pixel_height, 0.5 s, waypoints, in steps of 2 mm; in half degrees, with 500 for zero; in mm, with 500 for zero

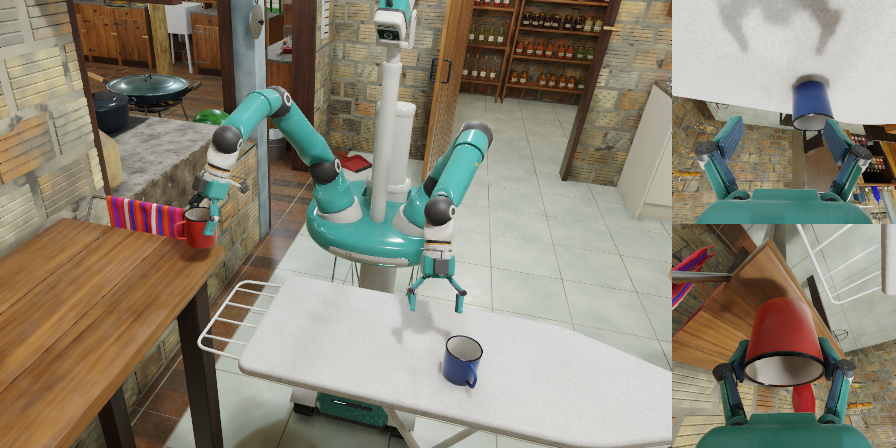R -320 655 1108, -31 91 -27, 67 1 -74, 78. L 264 740 901, -1 87 -50, 100 0 -1, 96. Camera 1737, 2 50 87, 100 -5 0

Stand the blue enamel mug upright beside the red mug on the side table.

R156220539497520503488 L455314504500492500500
